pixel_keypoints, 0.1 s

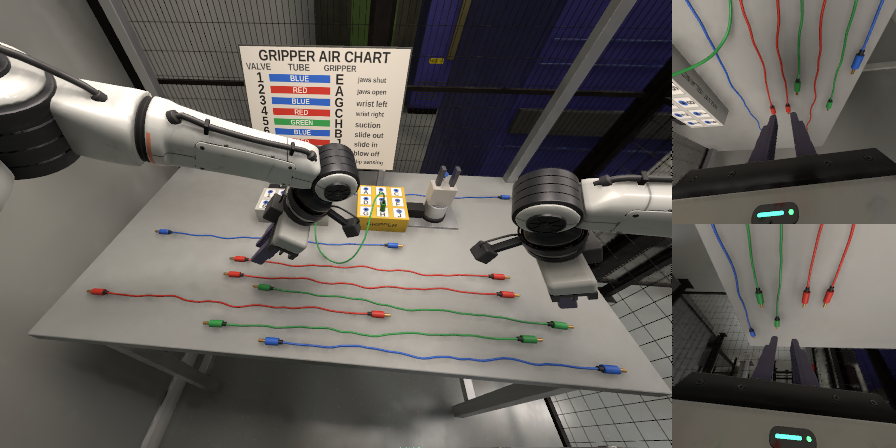R 404 123 428, 60 58 55, 18 -77 61, 25. L -153 56 492, -59 48 65, -6 78 -63, 25. Camera 1358, 0 -68 -73

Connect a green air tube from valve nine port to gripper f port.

R711575540737635512724600515 L460524525422570504429543506
